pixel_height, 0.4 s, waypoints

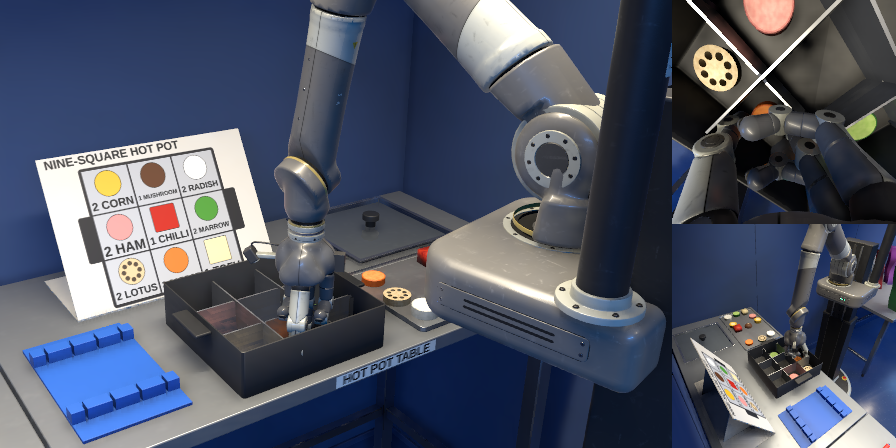R -36 685 1169, -1 100 -2, 16 2 99, 47, tips 0 -60 183, 30 -26 119, 0 9 189, -30 -25 119. Base. Camera 725, 1 38 92, 100 -3 0

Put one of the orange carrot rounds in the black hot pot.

R307286125500507500502t500498500i500500501m500506501r500500500
